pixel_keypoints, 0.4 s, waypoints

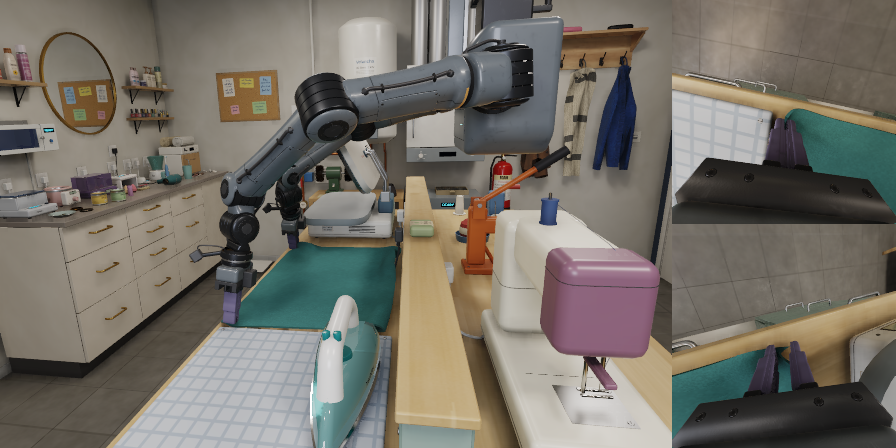R -148 67 1474, 2 78 63, 16 -62 77, 20. L -236 209 939, -12 98 13, 16 -11 98, 3. Base. Camera 452, -3 -97 -25

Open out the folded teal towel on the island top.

R455478502456526496460510507 L398549487398621504388633469 B500500500
